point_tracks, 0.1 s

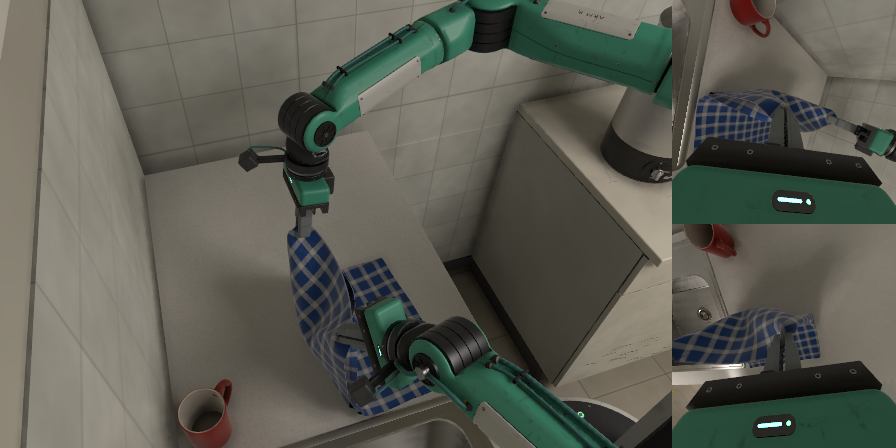R -57 7 934, -8 76 64, -32 -63 71, 4. L 17 163 799, -55 6 83, -29 -95 -13, 2. Camera 973, 1 -66 -75
0: (304.9, 170.0, 0.857)
1: (303.9, 231.4, 0.925)
2: (300.0, 222.5, 0.943)
10: (399.2, 343.3, 0.699)
11: (344.6, 325.8, 0.798)
12: (348.9, 339.7, 0.801)

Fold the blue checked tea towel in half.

0: (306.0, 170.7, 0.856)
1: (302.9, 231.2, 0.926)
2: (299.6, 223.6, 0.941)
10: (406.7, 351.5, 0.709)
11: (344.5, 327.3, 0.798)
12: (347.8, 339.1, 0.803)
